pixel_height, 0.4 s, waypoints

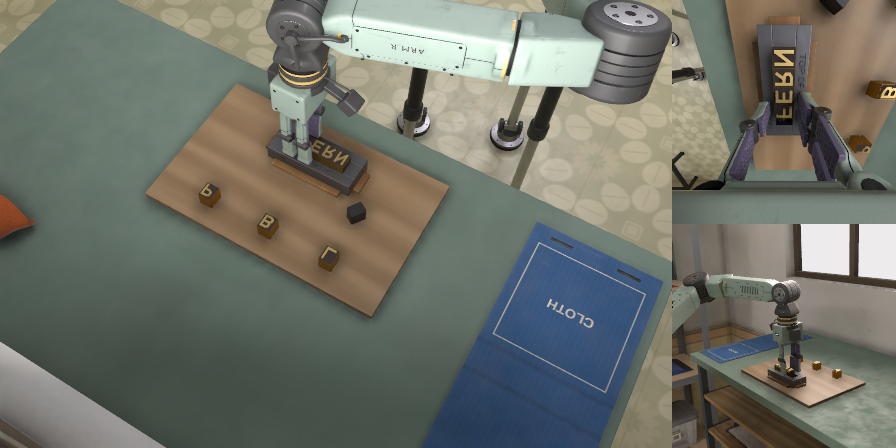R -33 864 620, 0 100 0, -51 0 -86, 36. Camera 926, 1 88 48, 100 -1 0

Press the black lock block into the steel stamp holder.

R305128082
